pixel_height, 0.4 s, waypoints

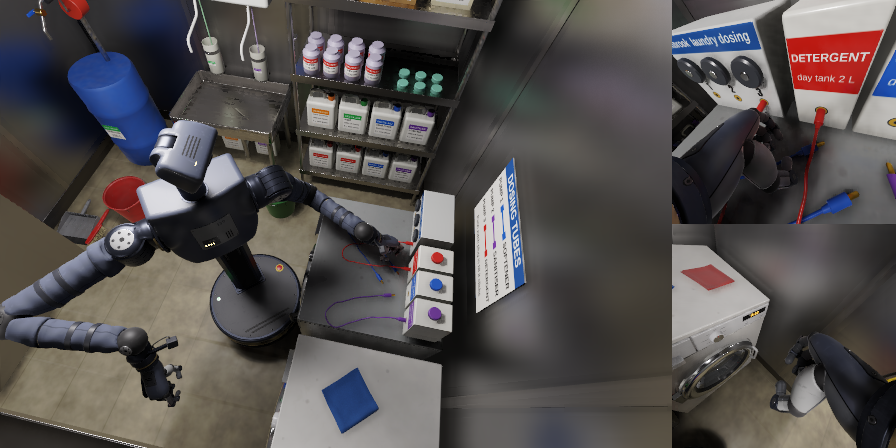R -430 1119 66, 25 97 4, 16 0 -99, 17, tips 17 24 106, 17 69 107, 6 44 74, -10 40 66, -22 39 59. L 281 1270 558, 19 92 -36, -88 0 -47, 16, tips 17 -25 106, 17 -69 107, 6 -44 74, -10 -40 66, -21 -39 60. Base. Camera 1303, 3 87 49, 100 -4 0

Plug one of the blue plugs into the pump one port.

R180384184500500500501t500500500i500500500m500500499r500500499l501500500 L391262018500498500499t500500500i499500500m500500500r500500500l501500500 B500500500
